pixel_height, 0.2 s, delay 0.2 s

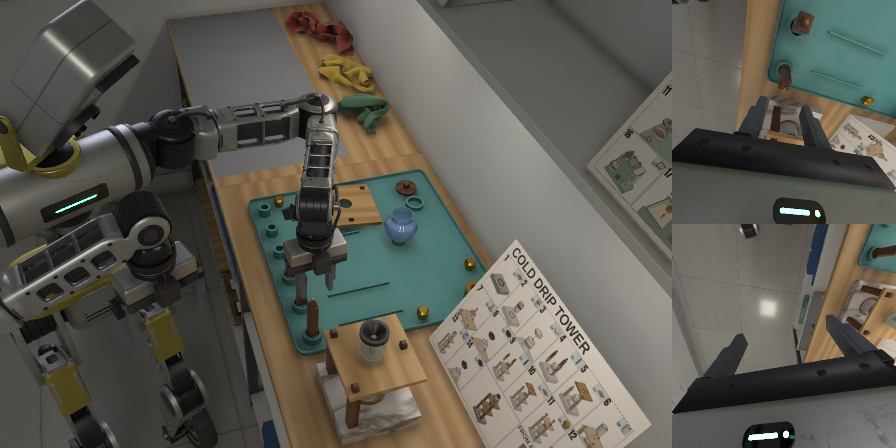R -230 844 658, 0 100 0, 77 0 63, 110. L -1 1024 885, 3 100 -4, 93 -1 37, 46. Base. Camera 1205, 3 69 72, 100 -4 0

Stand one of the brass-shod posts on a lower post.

L312288167506508502500 B500500500
